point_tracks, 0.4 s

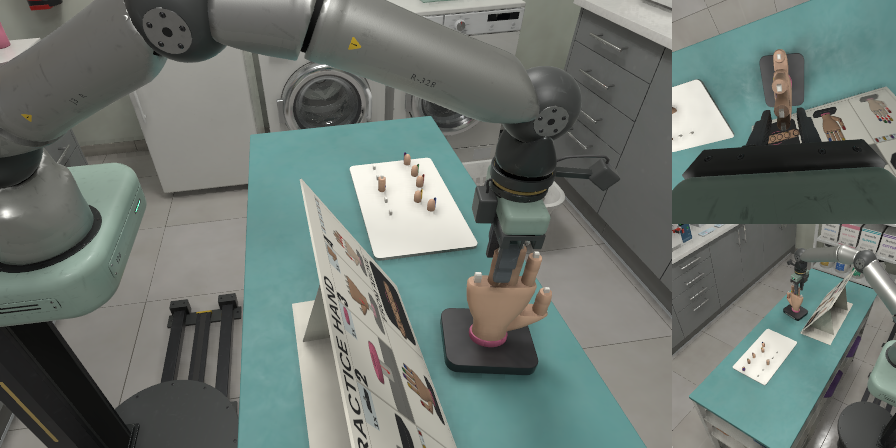R 218 50 605, 4 77 64, -7 64 -77, 36. Base. Camera 623, -5 -77 -64
0: (516.7, 186.9, 0.529)
1: (493.4, 246.1, 0.627)
2: (502.2, 275.5, 0.584)
base: (0.000, 0.000, 0.000)

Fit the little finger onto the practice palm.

0: (520.3, 150.6, 0.507)
1: (496.3, 217.7, 0.605)
2: (504.4, 246.1, 0.562)
